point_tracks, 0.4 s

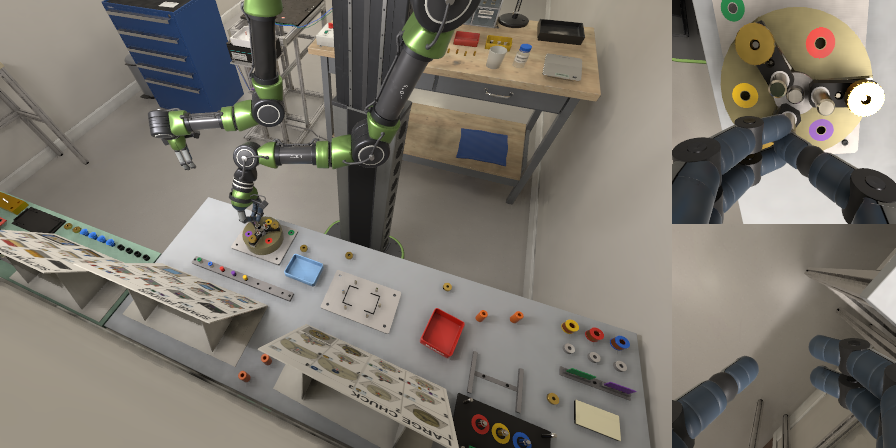R -568 -242 1240, 5 57 82, 34 76 -55, 34, tips 0 -26 146, 12 25 147, -12 25 146. L -272 -20 1065, 6 55 83, -53 72 -44, 0, tips 0 2 143, 12 -4 146, -12 -4 146. Base. Camera 1808, -4 -58 -81
0: (174.5, 136.1, 1.142)
1: (188.1, 156.3, 1.255)
2: (189.4, 165.3, 1.225)
3: (0.000, -0.026, 0.146)
4: (0.012, 0.025, 0.147)
5: (-0.012, 0.025, 0.146)
10: (242.6, 194.5, 0.965)
11: (251.4, 219.0, 1.061)
12: (255.2, 214.8, 1.070)
13: (0.000, 0.002, 0.143)
14: (0.012, -0.004, 0.146)
15: (-0.012, -0.004, 0.146)
base: (0.000, 0.000, 0.000)

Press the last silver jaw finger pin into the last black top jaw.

0: (174.5, 136.1, 1.142)
1: (188.1, 156.2, 1.255)
2: (189.4, 165.3, 1.225)
3: (0.000, -0.027, 0.146)
4: (0.012, 0.025, 0.146)
5: (-0.012, 0.024, 0.146)
10: (243.7, 196.6, 0.972)
11: (252.5, 220.7, 1.068)
12: (256.3, 216.5, 1.077)
13: (0.000, -0.002, 0.141)
14: (0.012, 0.001, 0.144)
15: (-0.012, 0.002, 0.144)
